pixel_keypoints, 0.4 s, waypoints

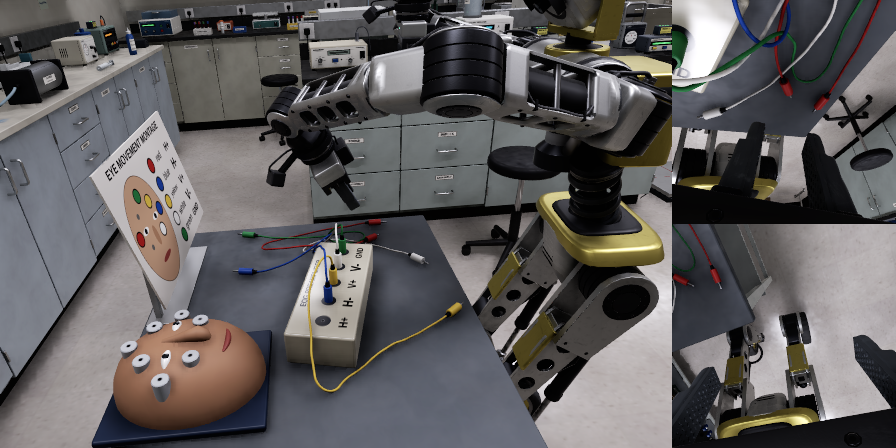R 157 -300 978, 5 88 48, 6 -48 88, 110. L 24 -52 854, 45 57 69, -25 -66 71, 32. Base. Camera 487, -5 -88 -48

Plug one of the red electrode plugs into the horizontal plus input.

R574195500 L489424573511480557526496556 B500500500
